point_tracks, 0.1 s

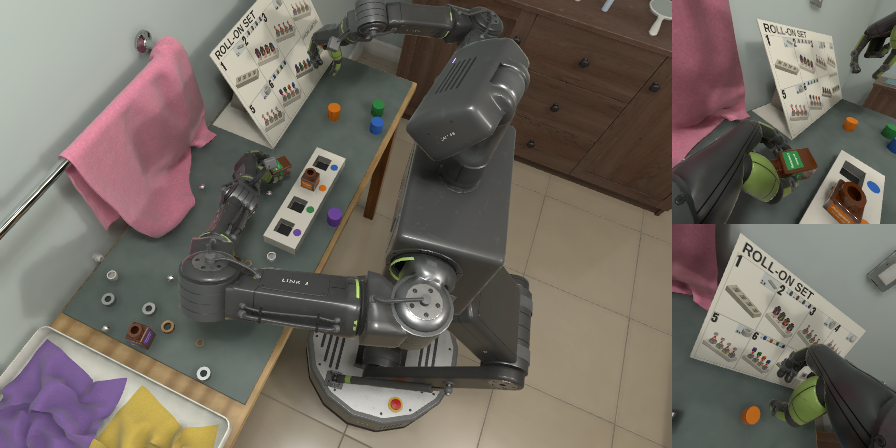R -27 -400 1206, -6 50 87, -77 -57 28, 33, tips 15 23 124, 23 71 125, 6 71 125, -10 41 66, -21 39 60. L -159 -136 1181, 48 -1 88, 58 76 -31, 31, tips 15 -23 124, 24 -69 125, 5 -69 125, -10 -42 56, -22 -42 51. Base. Camera 1836, 6 -49 -87
0: (326.5, 25.4, 1.102)
1: (332.5, 70.9, 1.198)
2: (316.6, 60.9, 1.213)
3: (0.015, 0.023, 0.124)
4: (0.023, 0.071, 0.125)
5: (0.006, 0.071, 0.125)
6: (-0.010, 0.041, 0.066)
7: (-0.021, 0.039, 0.060)
10: (239.8, 163.9, 1.076)
11: (277.0, 176.1, 1.173)
12: (265.9, 161.2, 1.189)
13: (0.015, -0.023, 0.124)
14: (0.024, -0.069, 0.125)
15: (0.005, -0.069, 0.125)
16: (-0.010, -0.042, 0.056)
17: (-0.022, -0.042, 0.051)
base: (0.000, 0.000, 0.000)

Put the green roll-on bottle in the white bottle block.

0: (326.5, 25.4, 1.102)
1: (332.5, 70.9, 1.199)
2: (316.5, 60.8, 1.213)
4: (0.024, 0.070, 0.125)
5: (0.006, 0.071, 0.126)
6: (-0.010, 0.041, 0.065)
7: (-0.021, 0.039, 0.059)
10: (241.9, 161.2, 1.058)
11: (274.3, 175.9, 1.162)
12: (267.3, 164.2, 1.172)
13: (0.020, -0.065, 0.106)
14: (0.021, -0.047, 0.118)
15: (0.005, -0.049, 0.116)
17: (-0.021, -0.041, 0.052)
